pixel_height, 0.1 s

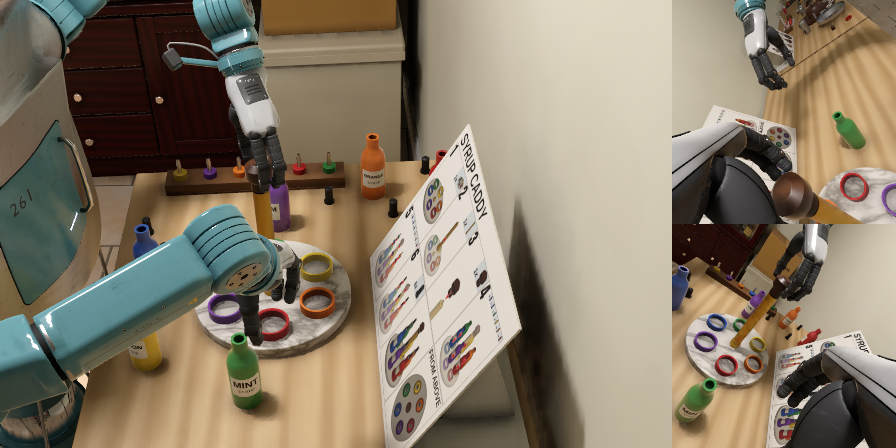R -108 779 773, 0 100 0, 33 0 94, 59, tips 15 10 124, 21 84 125, 4 84 125. L -138 765 1050, 0 100 1, -47 -1 88, 62, tips 15 -8 125, 24 -85 125, 7 -85 125. Base. Camera 1026, -2 64 77, 100 4 0

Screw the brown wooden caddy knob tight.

R269312247500500500501t500501500i500500500m500500500 L258167261500461500501t500501500i500499500m500500500 B500500500
